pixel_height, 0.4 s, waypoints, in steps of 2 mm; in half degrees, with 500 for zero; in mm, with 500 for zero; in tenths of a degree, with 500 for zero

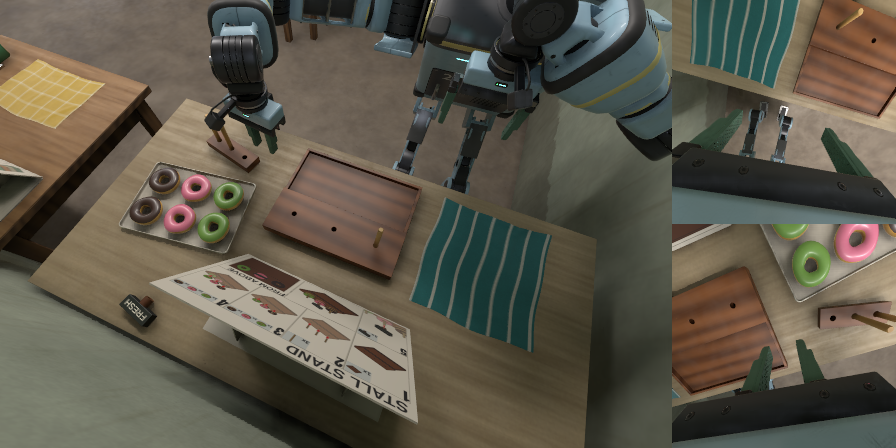R -160 544 455, 0 100 0, -87 0 49, 34. L 265 435 413, 0 100 0, -94 0 34, 110. Base. Camera 1509, 0 91 42, 100 0 0

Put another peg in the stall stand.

R219116477500500500501 L474123537
